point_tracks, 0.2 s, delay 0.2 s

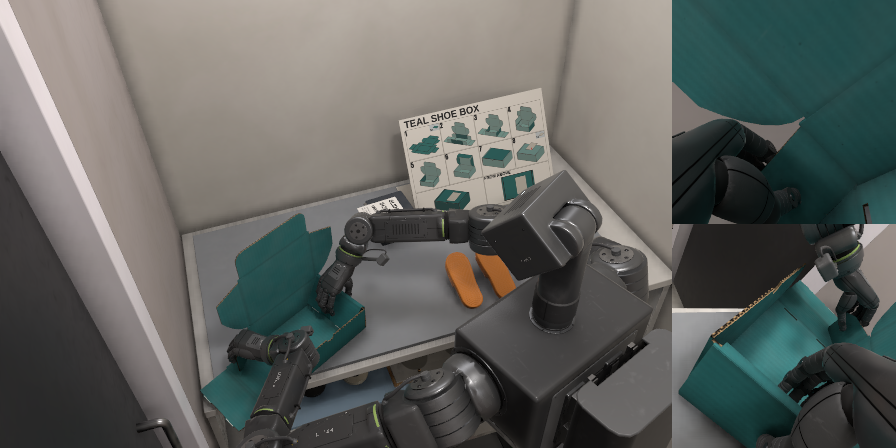R 10 194 1505, 8 74 67, -72 51 -47, 37, tips 13 20 104, 18 69 105, 3 70 106, -10 69 102, -23 66 92. L -210 294 1423, -34 53 77, 83 56 -2, 0, tips 13 -38 102, 18 -49 103, 3 -45 105, -11 -45 102, -23 -47 92. Base. Camera 1203, -9 -74 -67
0: (335.0, 269.1, 1.425)
1: (347.4, 296.6, 1.518)
2: (330.4, 309.9, 1.492)
3: (0.013, 0.020, 0.104)
4: (0.018, 0.069, 0.105)
5: (0.003, 0.070, 0.106)
6: (-0.010, 0.069, 0.102)
7: (-0.023, 0.066, 0.092)
10: (255.8, 330.4, 1.330)
11: (246.8, 353.8, 1.423)
12: (239.6, 348.9, 1.424)
13: (0.013, -0.038, 0.102)
14: (0.018, -0.049, 0.103)
15: (0.003, -0.045, 0.105)
16: (-0.011, -0.045, 0.102)
17: (-0.023, -0.047, 0.092)
base: (0.000, 0.000, 0.000)

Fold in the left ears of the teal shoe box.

0: (335.4, 267.9, 1.427)
1: (345.0, 297.6, 1.516)
2: (333.7, 306.4, 1.499)
3: (0.014, 0.028, 0.102)
4: (0.018, 0.063, 0.104)
5: (0.003, 0.066, 0.105)
6: (-0.010, 0.066, 0.102)
7: (-0.023, 0.065, 0.092)
10: (255.8, 330.5, 1.331)
11: (246.6, 353.9, 1.423)
12: (239.4, 349.0, 1.424)
13: (0.013, -0.060, 0.090)
14: (0.017, -0.040, 0.099)
15: (0.005, -0.030, 0.095)
16: (-0.010, -0.040, 0.100)
17: (-0.023, -0.046, 0.092)
